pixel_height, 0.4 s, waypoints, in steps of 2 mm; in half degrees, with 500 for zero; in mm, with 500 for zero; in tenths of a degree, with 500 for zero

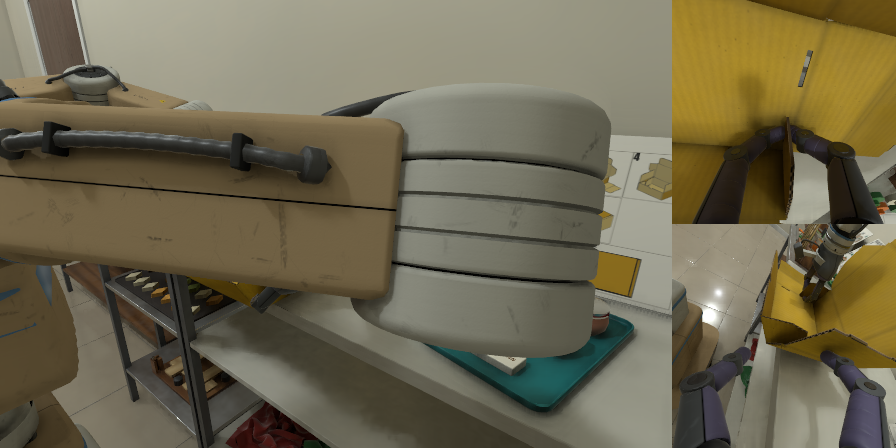R -102 285 568, -43 54 72, 54 -49 68, 81, tips 0 -47 146, 0 51 146. L -235 361 827, 11 96 26, -89 -2 46, 0, tips 0 9 144, 0 -3 144. Base. Camera 1178, -1 33 94, 100 3 0

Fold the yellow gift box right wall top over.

R261267449500490481504t500499500i500503500 L235258405499500500500t500474484i500536473 B500500500
